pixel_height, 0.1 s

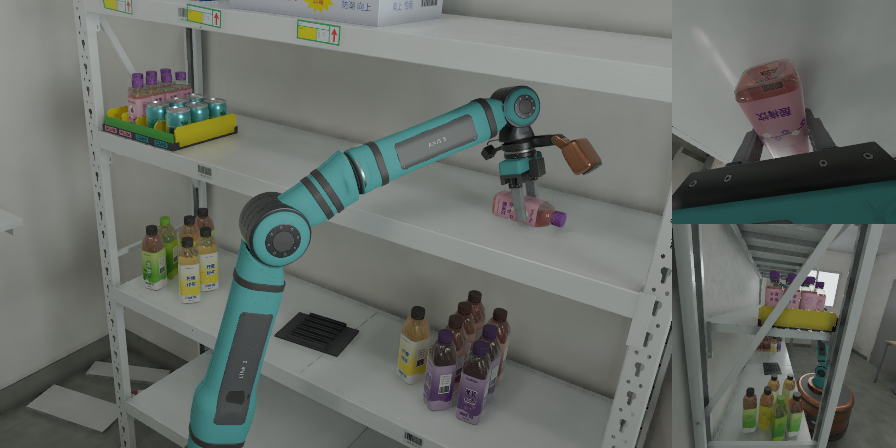R 430 511 1281, 23 95 -21, 64 1 76, 51. Base. Camera 1043, 2 40 92, 100 -5 0

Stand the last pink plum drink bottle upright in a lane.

R527211532500500500490 B500500500
